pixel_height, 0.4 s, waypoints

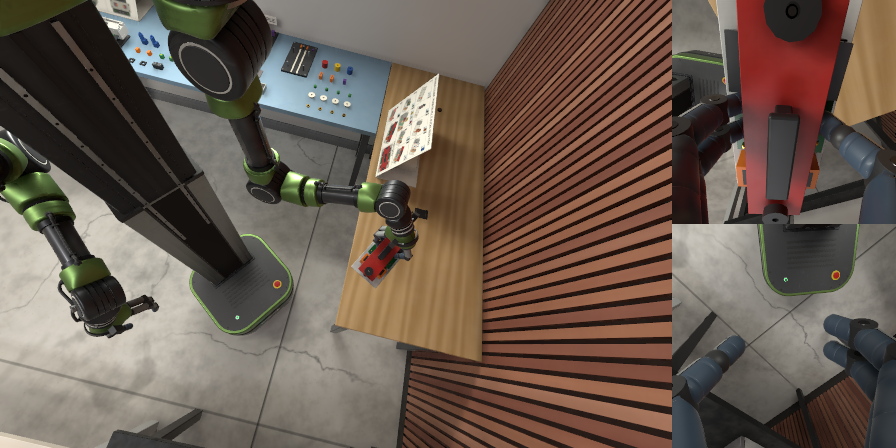R -471 903 75, 9 99 14, 70 -16 69, 62, tips 0 -40 145, 12 39 146, -12 39 146. L 253 804 274, 0 100 1, 73 1 -68, 47, tips 0 33 145, 12 -31 147, -12 -31 147. Base. Camera 1069, 10 91 40, 99 -11 0

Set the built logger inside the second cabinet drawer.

R139315166500500500501t500499500i500499500m500500500 L392265354499521500485t500475493i500519495m500521494 B500500500
